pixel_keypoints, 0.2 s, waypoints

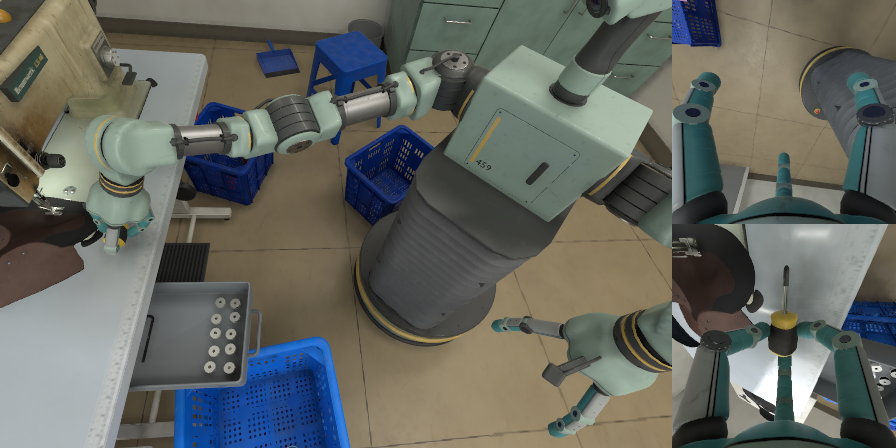R -423 20 630, -49 57 66, 81 57 12, 35, tips 0 -26 146, 22 12 147, -21 14 146. L 314 207 480, -10 52 85, -74 -61 29, 142, tips 0 82 147, 71 -41 147, -71 -41 147. Camera 734, 10 -52 -85

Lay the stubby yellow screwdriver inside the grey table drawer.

R287463486274513489292530486t500510496i488492495m511494496 L778684500662651500764771500
